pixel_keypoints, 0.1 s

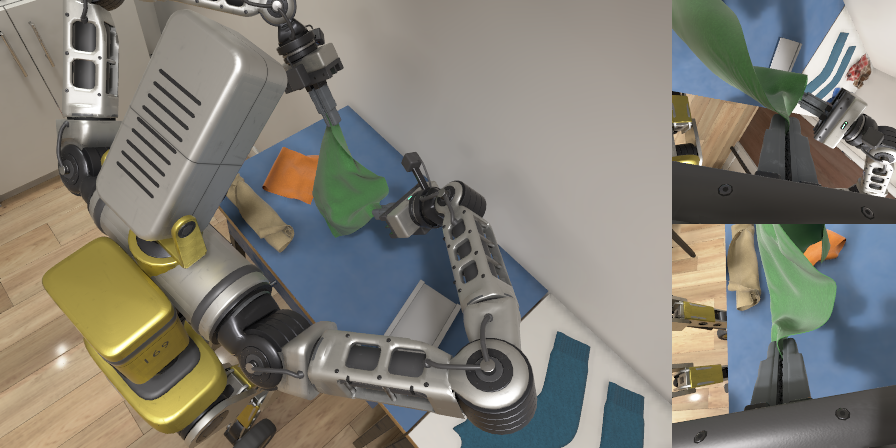R 87 -23 897, -51 3 86, 70 -57 43, 2. L -7 -195 855, 43 80 41, 74 -5 -67, 2. Base. Camera 1789, 11 -52 -85

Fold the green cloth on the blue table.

R590472489547486493552480491 L465254512501341503490347506 B500500500
